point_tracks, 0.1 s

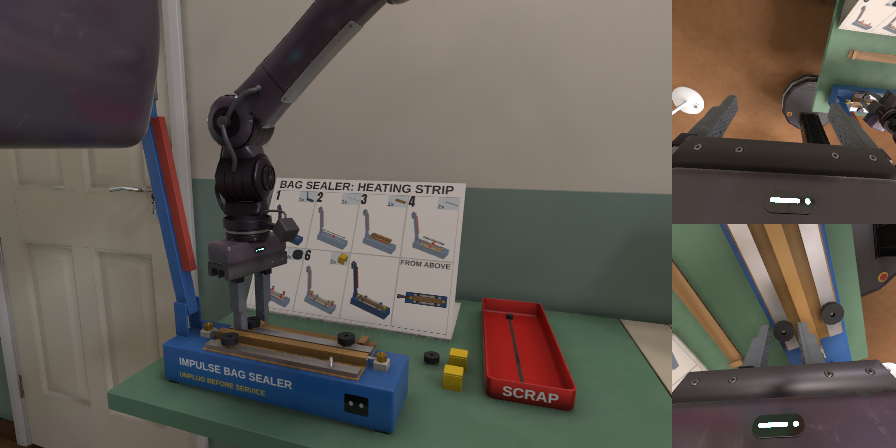R -127 139 638, 1 98 18, -62 14 -77, 32. L -388 -208 779, 0 98 18, 94 6 -33, 110. Base. Camera 341, 0 -98 -18
0: (247.3, 237.1, 0.616)
1: (263.6, 310.0, 0.658)
2: (237.1, 320.8, 0.618)
10: (117.1, 40.4, 0.757)
11: (151.6, 108.8, 0.757)
12: (96.6, 110.8, 0.801)
base: (0.000, 0.000, 0.000)

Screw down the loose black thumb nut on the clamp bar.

0: (248.2, 238.2, 0.617)
1: (262.7, 310.9, 0.659)
2: (238.5, 322.2, 0.616)
10: (117.2, 40.8, 0.757)
11: (151.7, 109.3, 0.757)
12: (96.7, 111.2, 0.801)
